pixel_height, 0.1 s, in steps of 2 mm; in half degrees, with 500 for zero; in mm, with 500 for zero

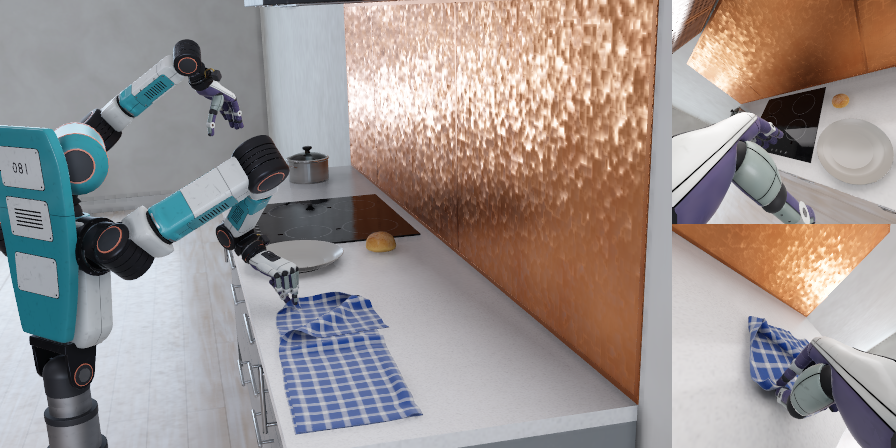R -141 684 1859, 21 97 -14, 81 -25 -54, 0, tips 11 43 121, 17 54 121, 7 33 70, -8 29 64, -17 31 57. L -310 301 2175, 0 100 0, -56 0 -83, 93, tips 15 10 122, 21 -103 119, 4 -105 123, -13 -106 119, -28 -102 98. Camera 1615, -1 26 97, 100 5 0

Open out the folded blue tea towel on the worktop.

R291300466t507525487i505474487m500500500r499500501l500500502 L225127657
